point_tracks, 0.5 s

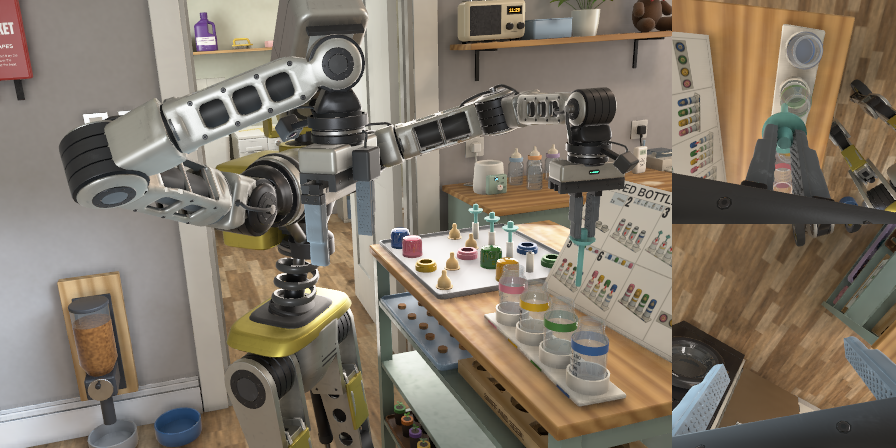R 11 19 749, 6 96 28, 48 -27 84, 110. L 424 10 1056, 5 96 29, -99 9 -10, 14. Base. Camera 598, -6 -96 -28
0: (338.1, 140.3, 0.715)
1: (317.0, 255.2, 0.694)
2: (366.7, 223.6, 0.803)
10: (586.3, 160.2, 1.021)
11: (572.2, 229.8, 1.054)
12: (591.2, 228.0, 1.058)
base: (0.000, 0.000, 0.000)

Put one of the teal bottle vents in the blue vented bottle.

0: (337.9, 140.4, 0.715)
1: (316.9, 255.4, 0.694)
2: (366.6, 223.6, 0.803)
10: (598.4, 179.0, 0.952)
11: (588.0, 252.6, 0.985)
12: (599.7, 251.3, 0.987)
